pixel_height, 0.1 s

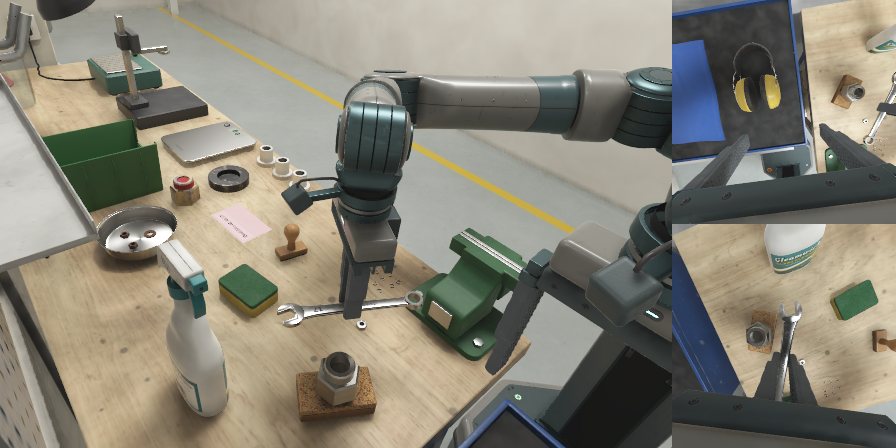R 58 461 420, 1 100 0, -21 0 98, 17. L 232 344 199, 0 100 0, -64 0 76, 128. Camera 597, 5 61 79, 100 -8 0

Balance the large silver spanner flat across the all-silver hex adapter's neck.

R344334131500503501483 L567413253500500500500
